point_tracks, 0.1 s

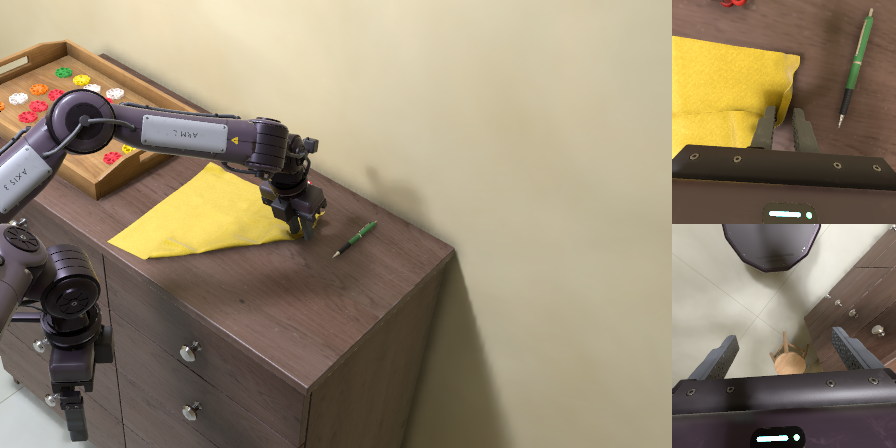R -330 222 1109, -9 75 65, -13 -66 74, 110. L -64 12 1592, 14 64 76, 85 32 -42, 20. Camera 1079, 9 -75 -65
0: (72.4, 331.4, 1.031)
1: (77.5, 434.9, 1.061)
2: (86.8, 354.3, 1.157)
10: (289.3, 186.4, 1.501)
11: (309.7, 232.8, 1.584)
12: (292.0, 225.9, 1.601)

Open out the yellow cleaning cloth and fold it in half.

0: (72.4, 331.4, 1.031)
1: (77.6, 434.9, 1.061)
2: (86.8, 354.3, 1.157)
